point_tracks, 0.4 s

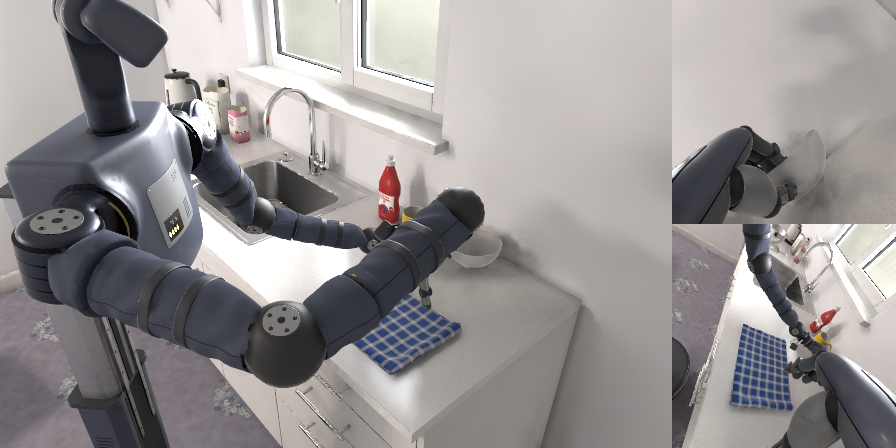R 137 100 916, 3 85 52, -24 -50 83, 96, tips 15 -13 123, 21 105 125, 4 106 126, -13 107 122, -28 104 102. L 311 78 1421, 77 50 39, -63 70 35, 0, tips 16 -40 124, 22 -56 125, 5 -53 126, -12 -60 121, -27 -71 109. Camera 1789, -3 -85 -52
0: (416.5, 221.5, 0.853)
1: (425.6, 300.2, 0.868)
2: (401.6, 261.2, 0.964)
3: (0.015, -0.013, 0.123)
4: (0.021, 0.105, 0.125)
5: (0.004, 0.106, 0.126)
6: (-0.013, 0.107, 0.122)
7: (-0.028, 0.104, 0.102)
10: (417.7, 229.8, 1.374)
11: (446.4, 253.9, 1.424)
12: (451.5, 249.0, 1.417)
13: (0.016, -0.040, 0.124)
14: (0.022, -0.056, 0.125)
15: (0.005, -0.053, 0.126)
16: (-0.012, -0.060, 0.121)
17: (-0.027, -0.071, 0.109)

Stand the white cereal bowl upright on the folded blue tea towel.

0: (416.1, 221.4, 0.853)
1: (425.3, 300.1, 0.868)
2: (401.2, 261.1, 0.964)
4: (0.021, 0.106, 0.124)
5: (0.004, 0.106, 0.125)
10: (416.6, 227.1, 1.367)
11: (446.0, 251.0, 1.417)
12: (451.1, 245.9, 1.409)
13: (0.018, -0.071, 0.108)
14: (0.020, -0.041, 0.118)
15: (0.004, -0.043, 0.120)
16: (-0.012, -0.057, 0.120)
17: (-0.027, -0.068, 0.109)
